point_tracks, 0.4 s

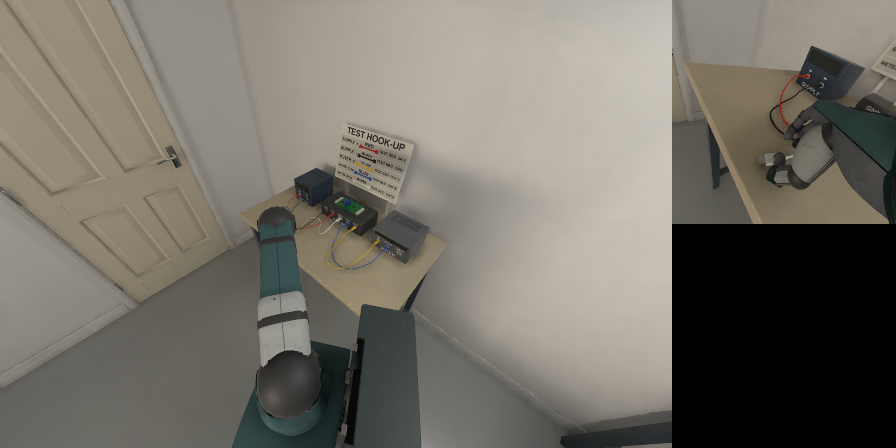R -274 54 1171, -35 57 75, 20 -73 65, 14, tips 17 26 106, 17 67 108, 6 43 74. Base. Head -78 43. Camera 850, 0 -74 -68
0: (287.0, 220.1, 1.082)
1: (281.5, 235.8, 1.160)
2: (283.7, 230.9, 1.183)
3: (0.017, 0.026, 0.106)
4: (0.017, 0.067, 0.108)
5: (0.006, 0.043, 0.074)
base: (0.000, 0.000, 0.000)
head: (-1.366, 0.744)

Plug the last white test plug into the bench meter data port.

0: (280.9, 217.3, 1.084)
1: (283.1, 236.2, 1.158)
2: (283.1, 231.2, 1.181)
3: (0.017, 0.027, 0.106)
